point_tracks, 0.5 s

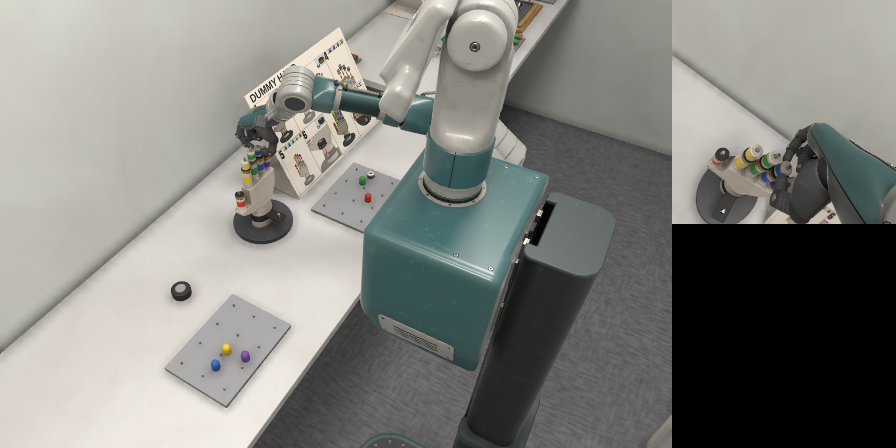R -177 -164 1323, -1 69 72, -85 -38 35, 8, tips 18 30 106, 19 62 108, 7 45 63, -10 42 56, -22 42 51. Base. Camera 1809, 0 -70 -71
0: (252.9, 107.2, 1.237)
1: (262.5, 153.3, 1.318)
2: (252.5, 149.1, 1.328)
3: (0.018, 0.030, 0.106)
4: (0.019, 0.062, 0.108)
5: (0.007, 0.045, 0.063)
6: (-0.010, 0.042, 0.056)
7: (-0.022, 0.042, 0.051)
base: (0.000, 0.000, 0.000)

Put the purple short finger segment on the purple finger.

0: (252.9, 107.2, 1.237)
1: (264.3, 154.0, 1.317)
2: (250.8, 148.3, 1.330)
3: (0.017, 0.024, 0.106)
4: (0.018, 0.070, 0.107)
5: (0.006, 0.044, 0.072)
6: (-0.010, 0.040, 0.065)
7: (-0.022, 0.039, 0.056)
